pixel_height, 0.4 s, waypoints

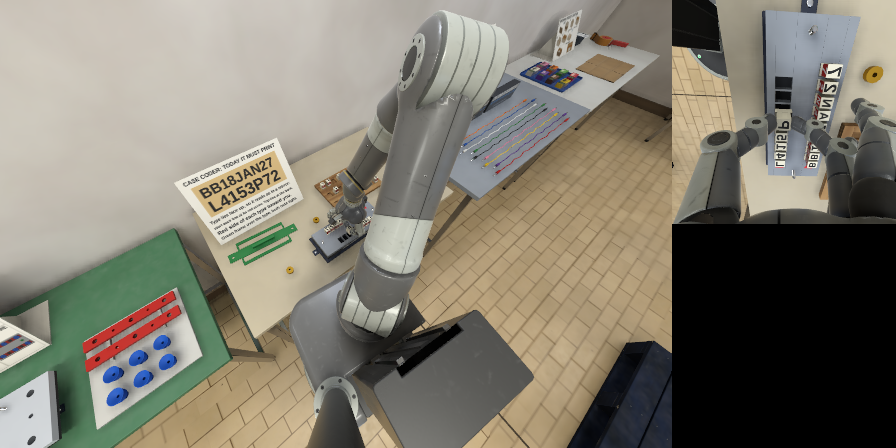R 56 774 465, 0 100 1, -60 -1 80, 15, tips 0 -21 175, 30 96 176, 0 18 177, -30 101 175. Base. Camera 872, 0 85 53, 100 0 0

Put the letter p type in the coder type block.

R349228087499500500486t500508497i500500500m500488496r500506495
